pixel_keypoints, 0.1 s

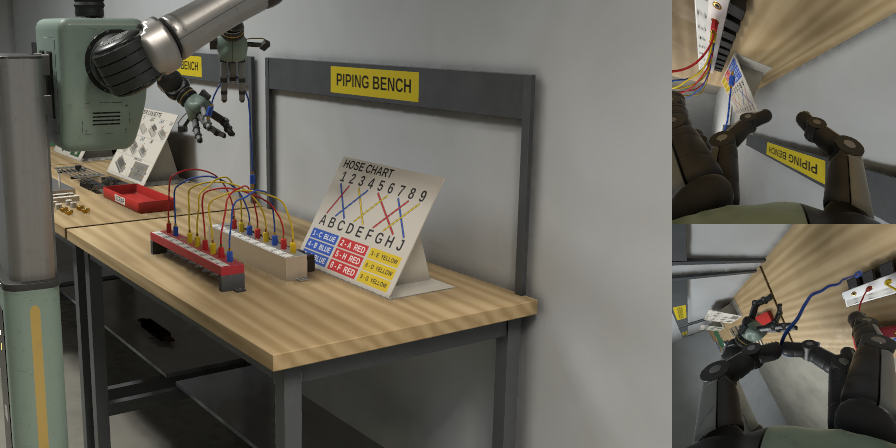R -275 -393 2493, -9 60 80, 9 80 -59, 0, tips 0 -11 128, 23 77 145, 0 5 131, -23 78 145. L -320 -265 2720, 72 67 -19, 41 -19 89, 28, tips 0 24 145, 23 -103 129, 0 -22 146, -23 -100 131. Base. Camera 608, 0 -98 -21

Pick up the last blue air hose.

R385240508386285508386293508t500503498i500501500m500494496r500500500 L361323500393361500385364500t500501500i500499500m500500500r500497497 B500500500
